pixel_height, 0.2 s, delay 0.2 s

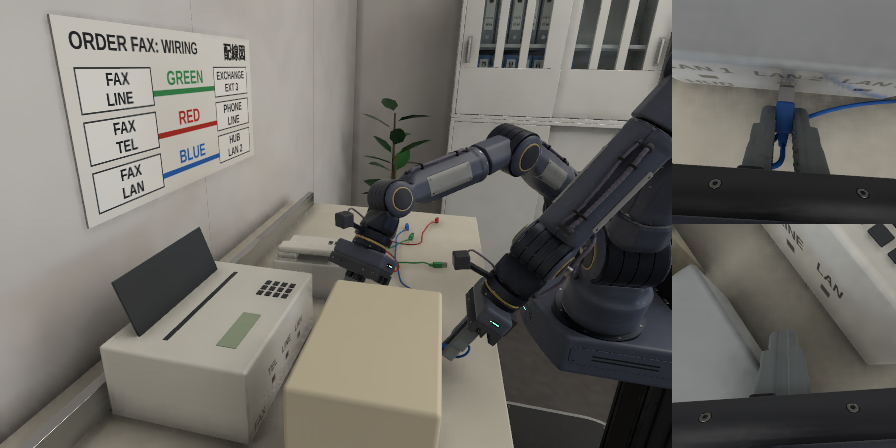R 14 409 673, -41 81 -42, -72 0 70, 0. L 201 447 624, -49 86 12, 24 0 97, 13. Base. Camera 492, 1 34 94, 100 -2 0

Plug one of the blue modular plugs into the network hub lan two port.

R340311083500500500503 L447347045500500500487 B500500500
